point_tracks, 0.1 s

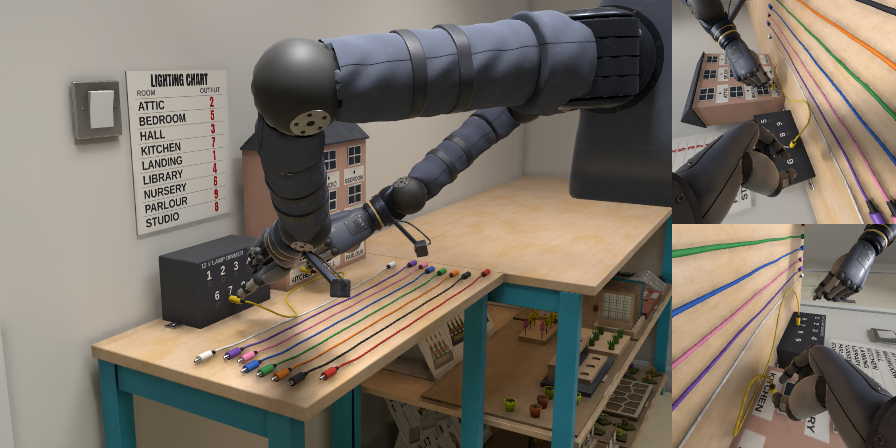R -40 75 1406, -64 51 58, -58 18 -79, 6, tips 15 33 124, 16 62 125, 7 44 65, -10 41 59, -22 42 53. L -141 104 1159, -72 58 37, -32 20 -93, 6, tips 15 -32 124, 15 -62 126, 6 -43 74, -10 -40 66, -21 -39 59. Base. Camera 1199, -1 -98 -21
0: (355.0, 231.0, 1.336)
1: (318.5, 260.3, 1.416)
2: (310.6, 263.3, 1.396)
3: (0.015, 0.033, 0.124)
4: (0.016, 0.062, 0.125)
5: (0.007, 0.044, 0.065)
6: (-0.010, 0.041, 0.059)
7: (-0.022, 0.042, 0.053)
10: (300.1, 245.3, 1.114)
11: (243.8, 290.1, 1.147)
12: (250.6, 285.6, 1.171)
13: (0.015, -0.032, 0.124)
14: (0.015, -0.062, 0.126)
15: (0.006, -0.043, 0.074)
16: (-0.010, -0.040, 0.066)
17: (-0.021, -0.039, 0.059)
base: (0.000, 0.000, 0.000)

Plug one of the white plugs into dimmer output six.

0: (358.4, 229.4, 1.327)
1: (322.8, 258.7, 1.409)
2: (314.5, 261.5, 1.389)
3: (0.015, 0.032, 0.124)
5: (0.007, 0.042, 0.070)
6: (-0.010, 0.040, 0.065)
7: (-0.021, 0.040, 0.058)
10: (300.5, 245.4, 1.114)
11: (242.9, 291.7, 1.140)
12: (248.7, 286.9, 1.164)
13: (0.015, -0.031, 0.124)
14: (0.015, -0.061, 0.126)
15: (0.006, -0.044, 0.073)
17: (-0.021, -0.040, 0.059)
